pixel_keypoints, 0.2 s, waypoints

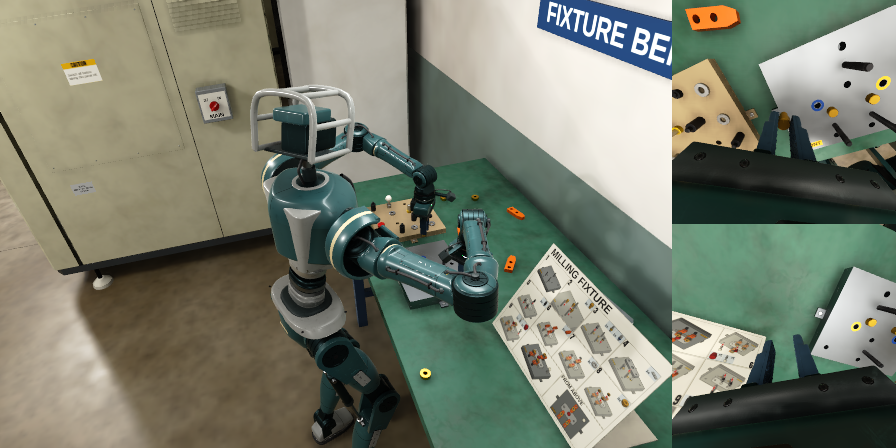R 368 162 1314, 11 81 57, -66 -37 66, 27. L 305 17 1621, 11 81 57, -40 56 -72, 17. Base. Camera 1085, -11 -81 -57

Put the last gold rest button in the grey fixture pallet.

R632535500 L592477470590525475592520468 B499500500
